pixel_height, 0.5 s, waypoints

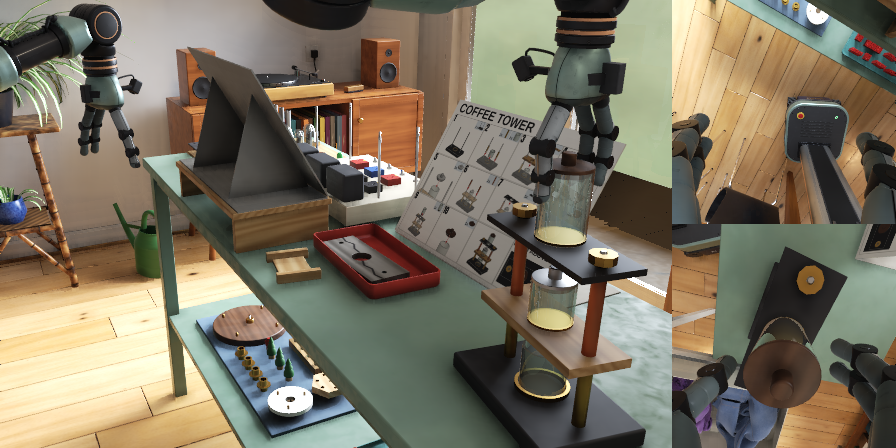R 260 228 738, 0 100 -1, 73 0 68, 84, tips 0 -52 145, 12 49 147, -12 50 146. L -426 332 1253, 0 100 0, 77 0 -64, 126, tips 0 75 145, 12 -74 147, -12 -74 147. Base. Camera 525, 0 36 93, 100 0 0

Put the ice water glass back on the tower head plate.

R568150330500500500504t500499500i500503500m500501500 L110152193 B500500500
